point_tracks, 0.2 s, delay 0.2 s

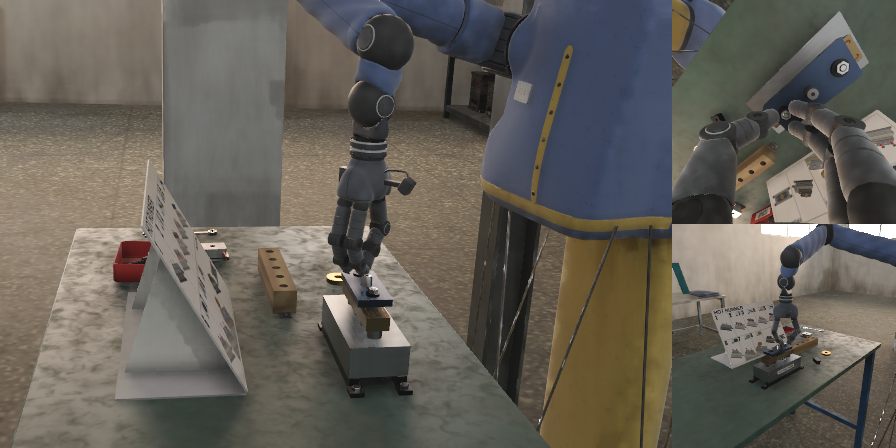R 42 61 1374, -6 96 28, -56 20 -80, 11, tips 0 -18 176, 15 15 177, -15 17 178. Base. Camera 604, 5 -96 -29
0: (364.6, 189.9, 1.340)
1: (364.9, 257.3, 1.387)
2: (354.8, 261.8, 1.362)
3: (0.000, -0.018, 0.176)
4: (0.015, 0.015, 0.177)
5: (-0.015, 0.017, 0.178)
base: (0.000, 0.000, 0.000)

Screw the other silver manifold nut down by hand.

0: (364.0, 189.5, 1.341)
1: (361.1, 255.9, 1.391)
2: (358.1, 262.6, 1.357)
3: (0.000, -0.020, 0.176)
4: (0.015, 0.018, 0.178)
5: (-0.015, 0.019, 0.178)
